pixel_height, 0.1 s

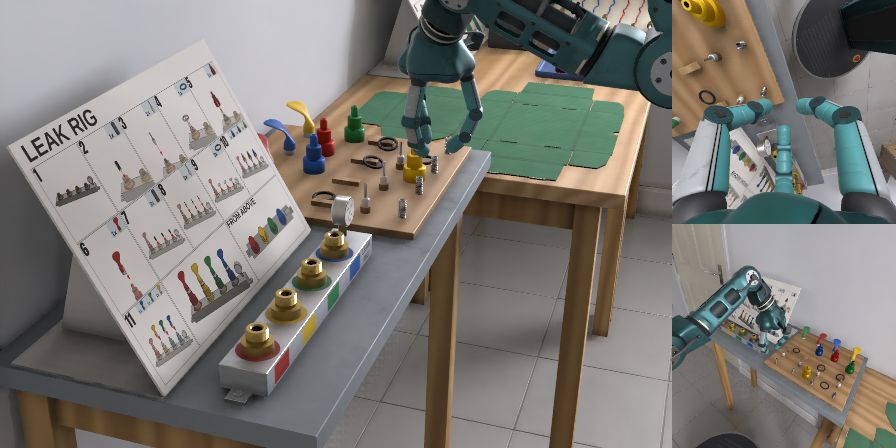R 130 482 1268, 0 100 0, 35 0 -94, 33, tips 0 -25 152, 22 12 152, -22 12 152. Base. Camera 605, 0 43 90, 100 0 0

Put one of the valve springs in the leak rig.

R435139124500500500501t500500500i500501500m500501500 B531500500
